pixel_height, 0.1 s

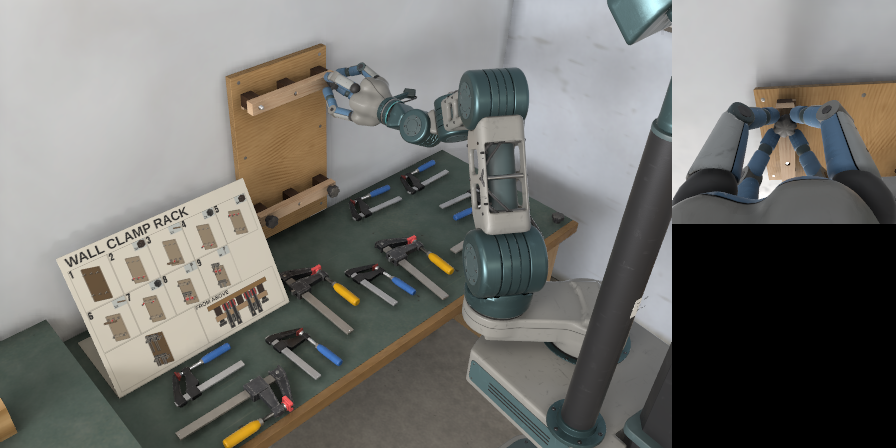R 3 703 1418, -66 0 75, -56 67 -49, 26, tips 0 -22 159, 24 0 158, 0 24 159, -22 0 159. Base. Camera 1119, 0 61 79, 100 0 0

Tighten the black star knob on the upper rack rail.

R335082416500500500484t500506496i486500494m500489494r511500494 B500500500
